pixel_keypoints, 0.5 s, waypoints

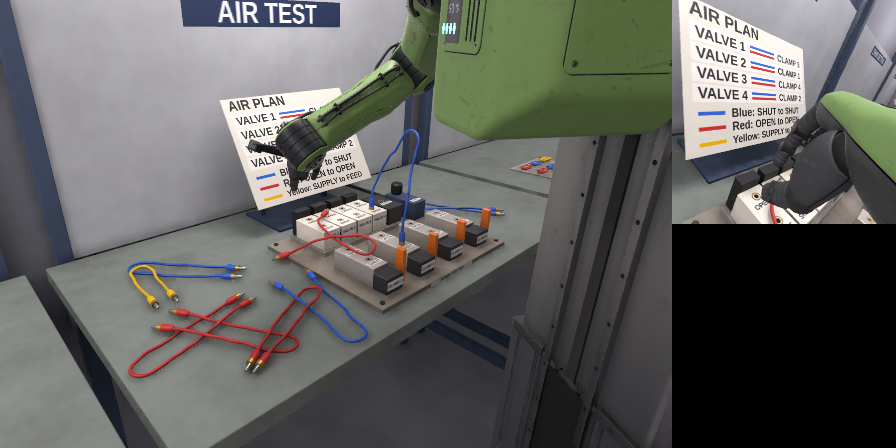R -81 -94 990, -17 62 77, 25 -73 64, 4, tips 19 30 125, 21 64 125, 6 33 91, -12 73 122. Base. Camera 1361, 0 -92 -39

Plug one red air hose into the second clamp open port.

R470461552461521546466506550i500500500m500500500r500499499 B500500500
